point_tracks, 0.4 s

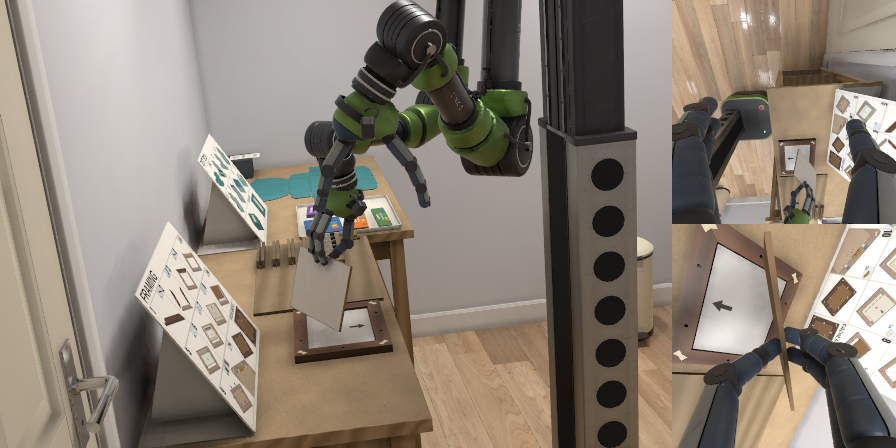R -22 66 1700, -29 96 2, -79 -22 -58, 0, tips 0 -10 145, 12 6 147, -12 7 146. L 51 -36 1214, 9 96 26, -99 6 10, 126, tips 0 75 145, 12 -74 147, -12 -74 147. Base. Camera 1502, -11 -95 -28
0: (341.5, 198.6, 1.697)
1: (328.1, 257.4, 1.705)
2: (320.1, 255.3, 1.694)
3: (0.000, -0.010, 0.145)
4: (0.012, 0.006, 0.147)
5: (-0.012, 0.007, 0.146)
10: (364.2, 113.8, 1.182)
11: (319.8, 201.1, 1.221)
12: (422.3, 194.4, 1.206)
13: (0.000, 0.075, 0.145)
14: (0.012, -0.074, 0.147)
15: (-0.012, -0.074, 0.147)
base: (0.000, 0.000, 0.000)

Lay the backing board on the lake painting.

0: (336.1, 197.1, 1.705)
1: (327.8, 256.7, 1.707)
2: (321.3, 255.4, 1.692)
3: (0.000, 0.003, 0.139)
4: (0.012, -0.005, 0.142)
5: (-0.012, -0.002, 0.142)
10: (364.2, 113.7, 1.183)
11: (319.8, 201.0, 1.221)
12: (422.3, 194.3, 1.206)
